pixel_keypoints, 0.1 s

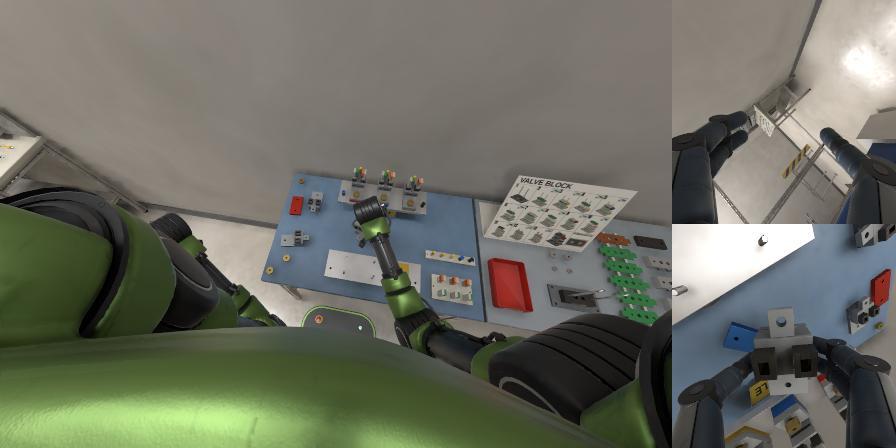R 114 22 879, -17 8 98, -81 -58 -9, 50, tips 0 -33 145, 12 34 146, -12 34 146. L -520 50 669, -66 -18 73, -1 97 24, 79, tips 0 49 146, 12 -47 147, -12 -47 147. Base. Camera 958, 0 -44 -90

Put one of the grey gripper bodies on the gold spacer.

R545517468538519474531501471t500524492i500479495m500479495 L331540500329549502323498499t500500500i500500500m500500500 B500500500
